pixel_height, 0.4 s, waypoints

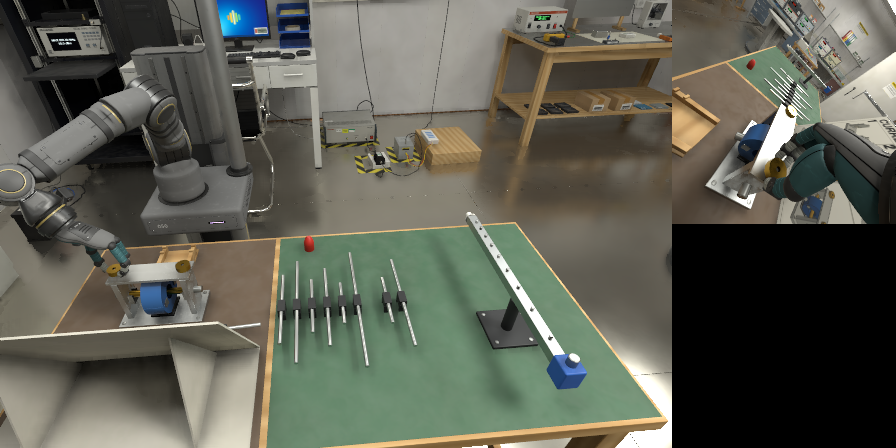R -449 502 543, -1 100 -1, 99 1 -14, 25, tips 13 20 105, 18 58 106, 4 57 106. Base. Camera 637, -1 60 80, 100 2 0

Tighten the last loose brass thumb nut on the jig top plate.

R113267134501542498481t501521493i499486495m500494497 B500500500
